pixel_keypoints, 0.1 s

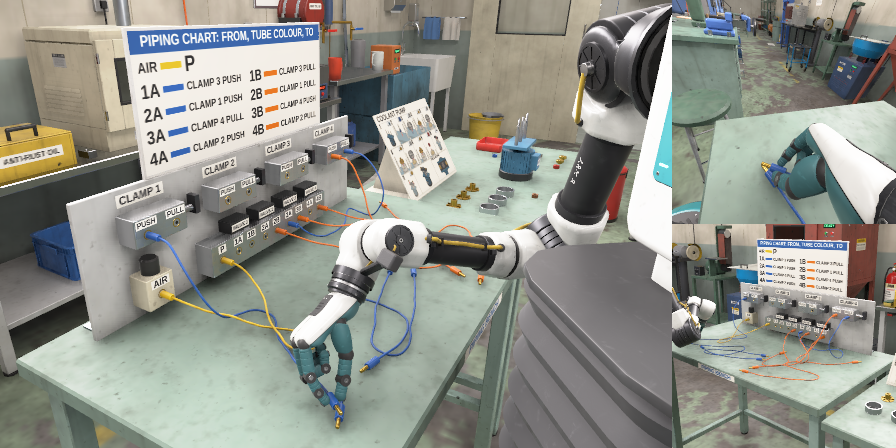R -7 236 722, 18 98 -6, -92 15 -37, 1, tips 17 35 125, 16 58 125, 7 44 67, -10 41 59, -21 40 54. Base. Camera 528, 1 -92 -38

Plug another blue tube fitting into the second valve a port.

R486626496505752493494756496t501505499i501495499m500500500r500500500l501500499 B500500500
